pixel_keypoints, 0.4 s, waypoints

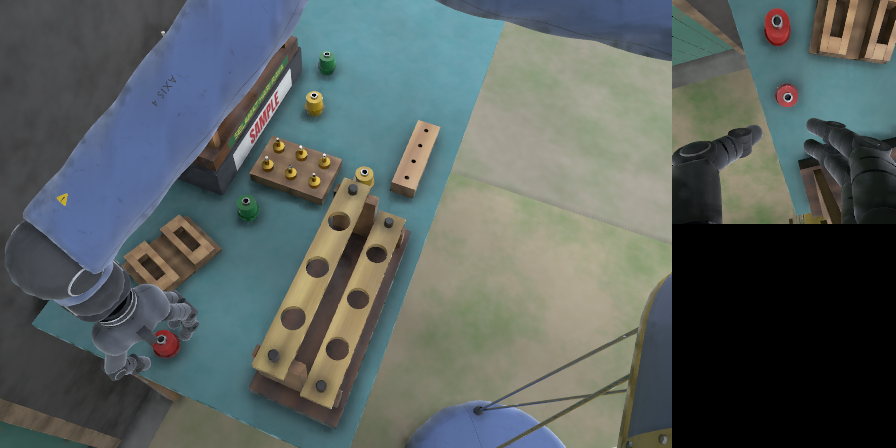R -290 199 816, 1 49 87, 65 -67 37, 55, tips 0 -40 176, 15 38 178, -15 38 178. Base. Camera 944, 2 -50 -86

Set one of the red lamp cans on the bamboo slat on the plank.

R294623567299682558338637557t500500500i500500500m500501500 B500500500
